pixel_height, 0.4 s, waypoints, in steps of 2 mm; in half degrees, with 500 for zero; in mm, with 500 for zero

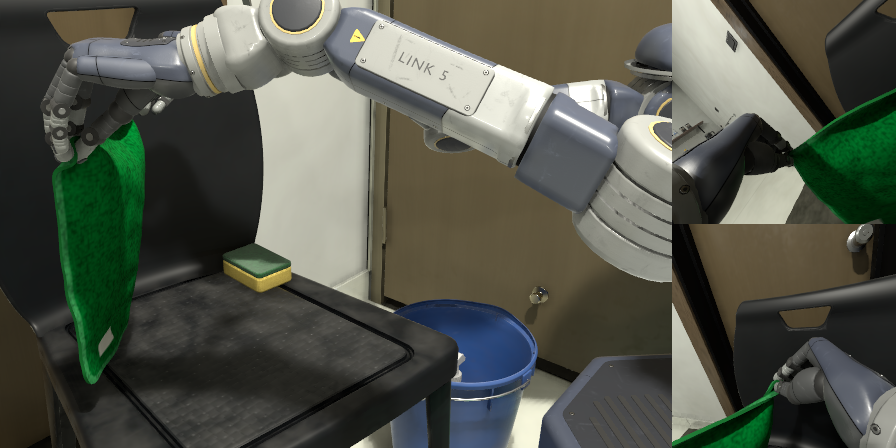R -250 167 816, -74 58 -34, -60 -33 73, 0, tips 14 39 125, 22 50 125, 4 47 125, -13 47 122, -27 49 109. L -236 163 584, -57 82 0, 82 57 -1, 0, tips 14 -41 126, 22 -53 126, 3 -49 127, -12 -47 121, -27 -49 109. Camera 904, 0 38 92, 100 0 0

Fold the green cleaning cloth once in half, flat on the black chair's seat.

R136093369481504492501t503521492i498489496m501495498r500500500l500500500 L082141370t502477491i497514495m501507496r500499500l500500500
